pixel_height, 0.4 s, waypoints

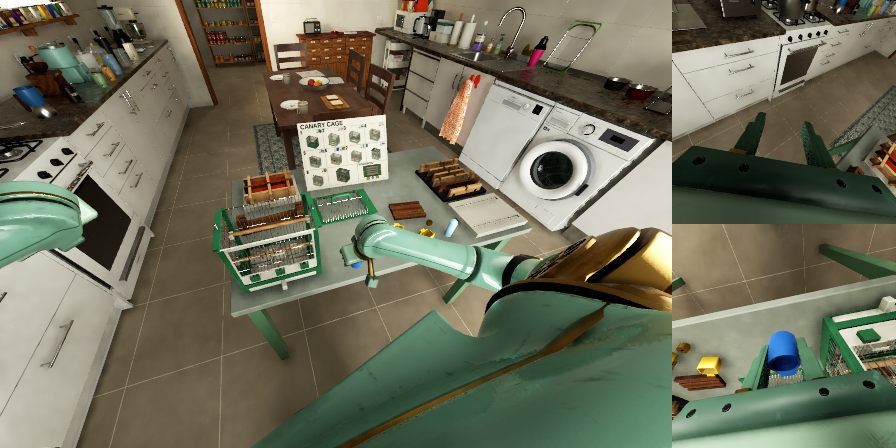R 59 568 377, -13 93 34, -94 -1 -33, 35. L -533 321 277, -73 57 38, 46 -1 89, 50. Base. Head -33 47. Camera 695, 0 74 68, 100 0 0

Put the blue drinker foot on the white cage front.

R307277115500500500490 L053230374 B500500500
